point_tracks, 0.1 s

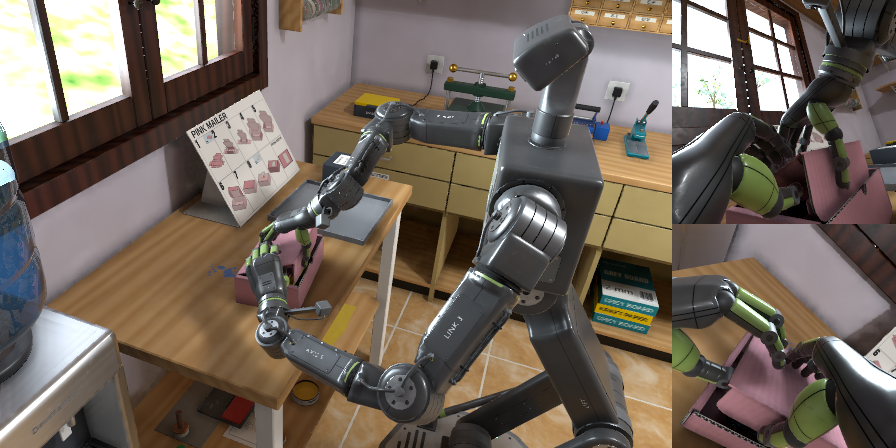R -116 76 1262, -16 84 51, -96 -25 11, 82, tips 15 3 125, 21 99 125, 4 101 124, -13 95 121, -27 94 107. L -128 84 1218, 3 -16 99, 33 93 15, 30, tips 16 -23 124, 21 -68 125, 4 -68 125, -13 -69 122, -28 -71 109. Base. Camera 1644, 5 -85 -52
0: (291.1, 211.5, 1.201)
1: (306.0, 261.3, 1.256)
2: (264.4, 250.0, 1.268)
3: (0.015, 0.003, 0.125)
4: (0.021, 0.099, 0.125)
5: (0.004, 0.101, 0.124)
6: (-0.013, 0.095, 0.121)
7: (-0.027, 0.094, 0.107)
10: (270.0, 274.2, 1.100)
11: (281.7, 270.8, 1.222)
12: (274.1, 250.1, 1.214)
13: (0.016, -0.023, 0.124)
14: (0.021, -0.068, 0.125)
15: (0.004, -0.068, 0.125)
16: (-0.013, -0.069, 0.122)
17: (-0.028, -0.071, 0.109)
base: (0.000, 0.000, 0.000)

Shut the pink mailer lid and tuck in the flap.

0: (290.4, 213.3, 1.205)
1: (303.7, 261.9, 1.260)
2: (268.1, 253.1, 1.272)
3: (0.015, 0.010, 0.125)
4: (0.021, 0.093, 0.126)
5: (0.004, 0.094, 0.125)
6: (-0.013, 0.092, 0.121)
7: (-0.027, 0.094, 0.108)
10: (266.7, 278.7, 1.085)
11: (278.6, 274.0, 1.207)
12: (271.3, 254.5, 1.200)
13: (0.016, -0.027, 0.124)
15: (0.004, -0.067, 0.125)
17: (-0.028, -0.070, 0.109)
